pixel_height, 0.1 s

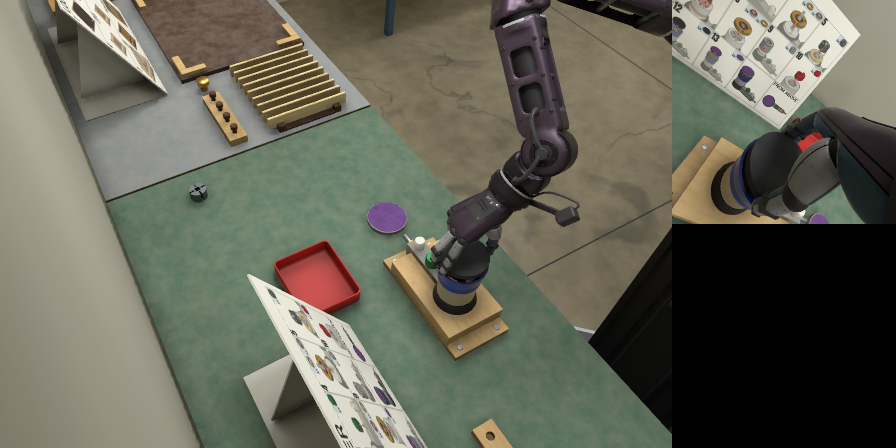R 200 709 508, 1 100 0, -94 1 -35, 70, tips 13 0 105, 20 83 106, 5 82 105, -8 34 51, -18 33 46. Base. Camera 861, 0 78 63, 100 0 0

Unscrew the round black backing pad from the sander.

R465255153500454500485t498519500i499494502m500489500r500501498l500500499 B500500500
